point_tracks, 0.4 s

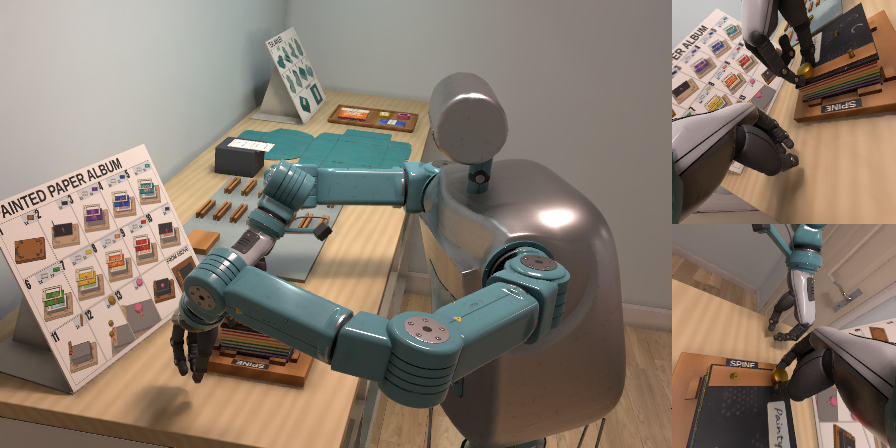R -155 145 1359, -9 93 35, -69 20 -69, 9, tips 10 30 125, 18 64 126, 7 45 69. L -212 217 1267, -9 93 36, 50 35 -79, 10, tips 15 -34 125, 21 -59 125, 4 -59 125. Base. Camera 717, 9 -93 -35
0: (241.8, 244.6, 1.316)
1: (244.9, 311.3, 1.369)
2: (231.0, 316.1, 1.349)
3: (0.010, 0.030, 0.125)
4: (0.018, 0.064, 0.126)
5: (0.007, 0.045, 0.069)
10: (195.6, 296.1, 1.224)
11: (197.0, 373.1, 1.255)
12: (189.5, 363.4, 1.279)
13: (0.015, -0.034, 0.125)
14: (0.021, -0.059, 0.125)
15: (0.004, -0.059, 0.125)
base: (0.000, 0.000, 0.000)

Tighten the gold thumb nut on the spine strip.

0: (242.0, 244.4, 1.316)
1: (246.4, 310.5, 1.371)
2: (229.7, 316.4, 1.347)
3: (0.015, 0.026, 0.125)
4: (0.015, 0.069, 0.126)
5: (0.007, 0.045, 0.068)
10: (195.6, 296.0, 1.224)
11: (197.0, 373.1, 1.255)
12: (189.5, 363.3, 1.279)
13: (0.015, -0.034, 0.124)
15: (0.004, -0.060, 0.125)
